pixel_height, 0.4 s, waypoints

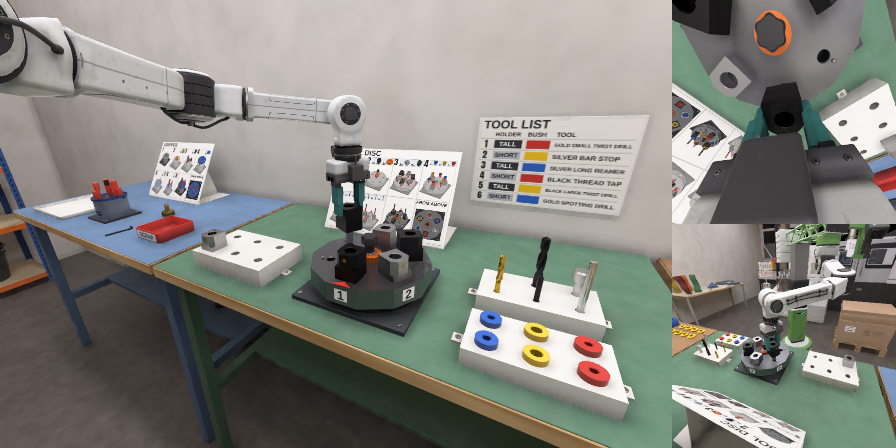R 22 242 734, 0 100 0, -87 0 -49, 48. Base. Camera 415, -1 36 93, 100 4 0

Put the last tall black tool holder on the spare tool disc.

R348216151500500500490 B500500500
